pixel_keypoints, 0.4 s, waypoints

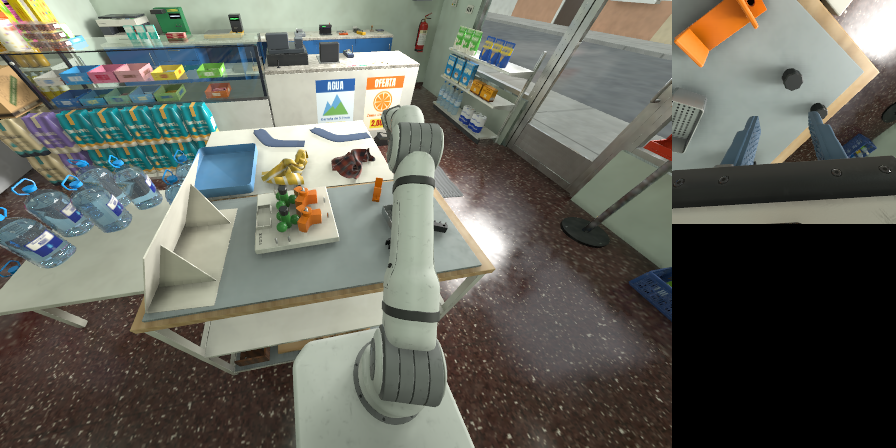R 273 -216 915, 35 63 69, 58 -72 37, 51. Base. Camera 678, 0 -67 -74

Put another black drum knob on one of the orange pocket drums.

R581394551586437536583421554 B500500500
